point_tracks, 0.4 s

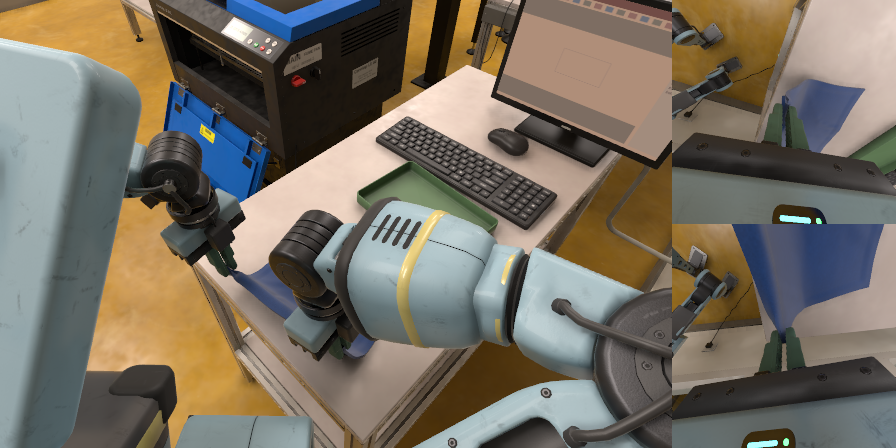R 5 174 576, 15 69 71, 60 -63 49, 8. L -182 69 668, 13 69 71, 60 -63 49, 7. Camera 663, -1 -66 -75
0: (324.9, 298.0, 0.490)
1: (332.6, 352.1, 0.569)
2: (344.3, 336.9, 0.582)
10: (198.0, 213.5, 0.582)
11: (231.0, 259.0, 0.674)
12: (219.0, 270.0, 0.661)

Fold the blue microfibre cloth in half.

0: (320.1, 301.3, 0.485)
1: (327.1, 357.9, 0.561)
2: (338.5, 343.4, 0.575)
10: (191.4, 217.9, 0.576)
11: (225.4, 263.2, 0.668)
12: (213.3, 274.3, 0.655)
